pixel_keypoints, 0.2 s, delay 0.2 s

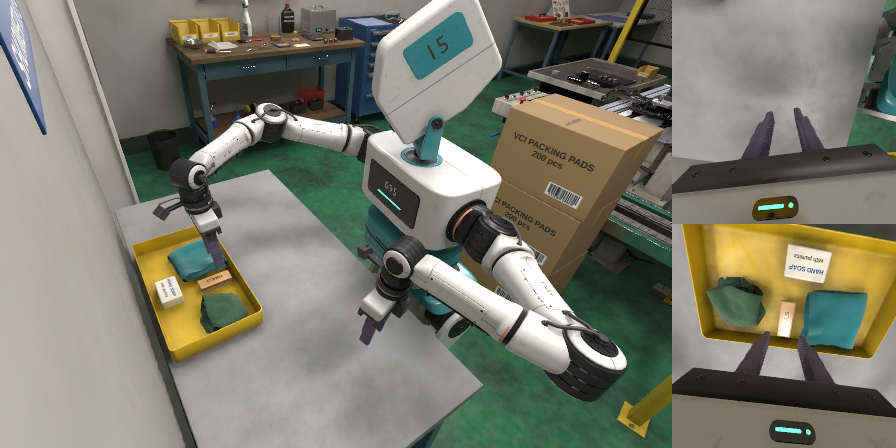R -325 84 994, 2 75 66, -55 -54 63, 52. L 81 243 835, -16 72 68, 64 -45 62, 38. Base. Camera 1636, 6 -78 -62

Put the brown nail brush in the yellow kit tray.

R398462515415532502399498525 L548613500 B500500500
